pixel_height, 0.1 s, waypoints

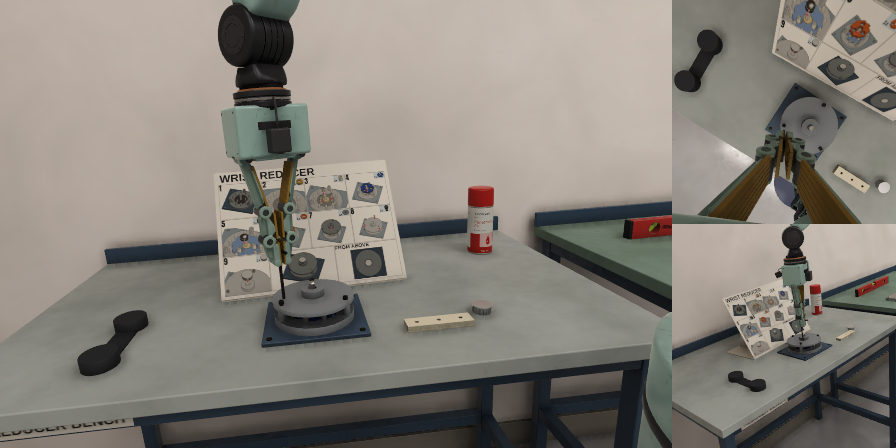R -112 210 663, 0 100 0, 87 0 50, 4. Base. Camera 367, -2 25 97, 100 6 0

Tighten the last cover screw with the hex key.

R278250158500499500496 B500500500
